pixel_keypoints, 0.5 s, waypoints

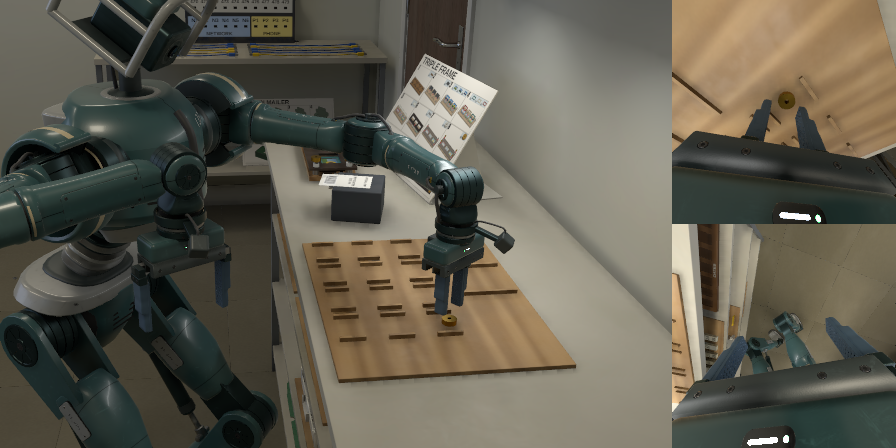R -213 120 1170, -3 92 39, -78 22 -58, 110. L 192 133 1403, -3 92 39, -69 27 -68, 35. Base. Camera 1513, 3 -92 -39

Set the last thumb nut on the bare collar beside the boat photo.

L617529501601634499622615502
